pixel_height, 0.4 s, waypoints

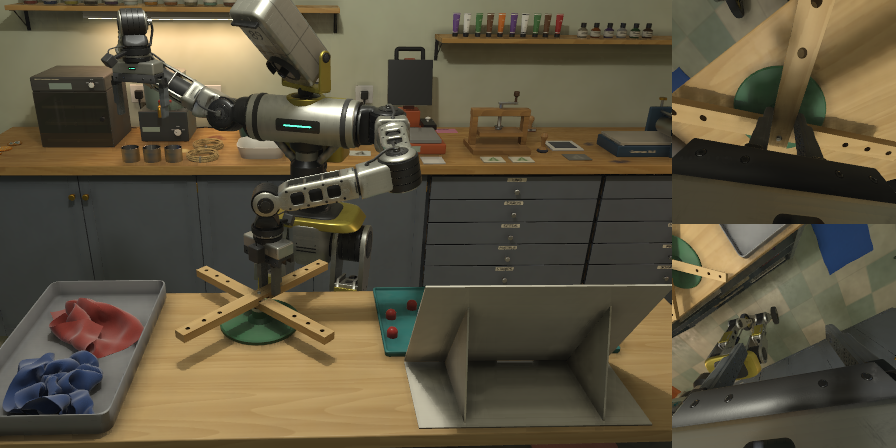R -471 353 1475, 0 100 0, -97 0 26, 110. L -141 679 1189, 0 100 0, 75 0 -66, 29. Base. Camera 761, 0 40 92, 100 -1 0

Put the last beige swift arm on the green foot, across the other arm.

R142110408 L269287078500500500471 B500500500
